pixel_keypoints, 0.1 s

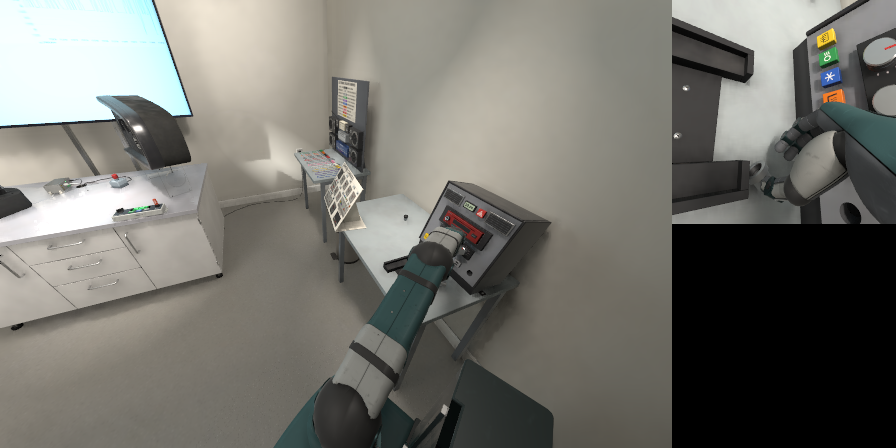R 457 211 983, 3 96 29, 33 -29 90, 33, tips 15 23 124, 21 71 125, 4 71 125. Base. Head -50 36. Camera 808, 0 -81 -58

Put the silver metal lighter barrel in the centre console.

R606533501604576501603567501t500500500 B500500500 E499500
